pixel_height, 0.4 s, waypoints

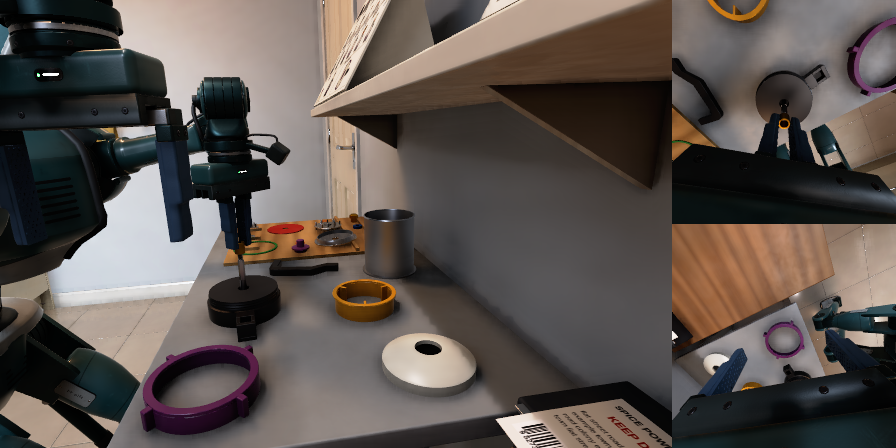R -182 67 286, 0 100 0, -100 0 5, 110. L -159 165 576, 0 100 0, -58 -1 -81, 15. Base. Camera 286, -1 25 97, 100 4 0

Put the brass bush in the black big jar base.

L238245111500500500485 B500500500
